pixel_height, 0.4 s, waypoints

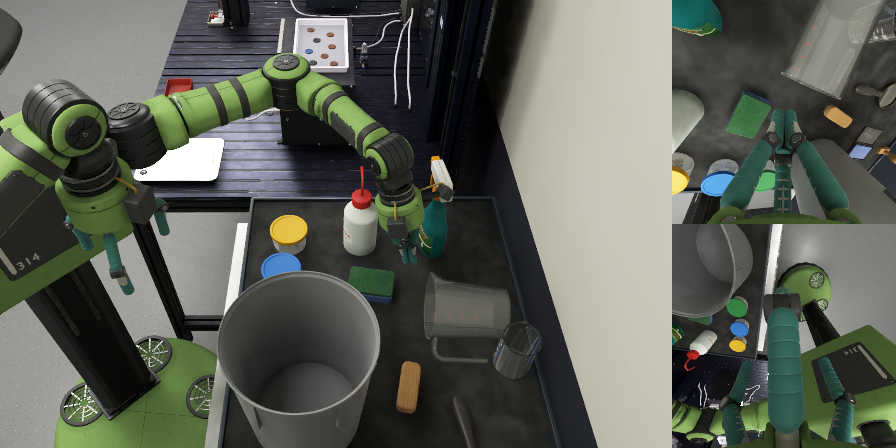R -276 588 461, 0 100 0, -70 0 -71, 102. L 141 854 670, 22 96 -18, 75 -29 -60, 2. Camera 1000, 0 75 66, 100 0 0

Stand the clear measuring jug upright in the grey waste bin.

L409265141478464495515
